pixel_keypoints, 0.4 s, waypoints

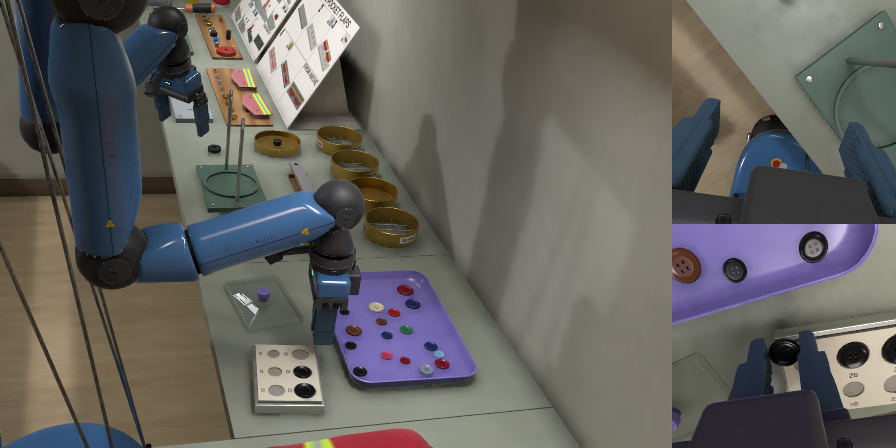R -22 166 1344, -12 86 50, 13 51 -85, 24. L -318 -215 1804, 2 74 67, 84 36 -41, 94. Base. Camera 870, 12 -86 -50

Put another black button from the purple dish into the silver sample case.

R474583493464667491467691494 L339272499369358499327333500 B500500500
